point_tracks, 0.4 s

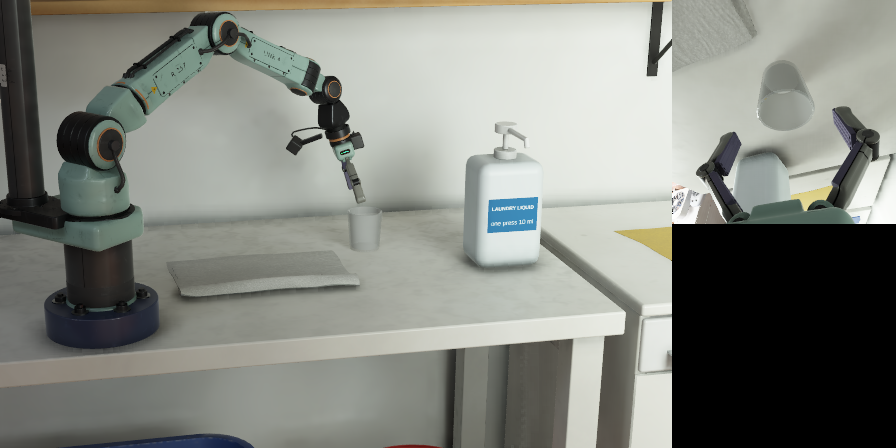R 38 -55 2044, 29 90 32, -14 -29 95, 85. Camera 1510, 0 -96 -29
0: (336.9, 131.5, 2.006)
1: (360.6, 200.4, 1.995)
2: (351.3, 185.2, 2.094)

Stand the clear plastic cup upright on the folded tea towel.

0: (345.3, 158.5, 2.024)
1: (368.8, 226.9, 2.013)
2: (359.2, 210.6, 2.112)
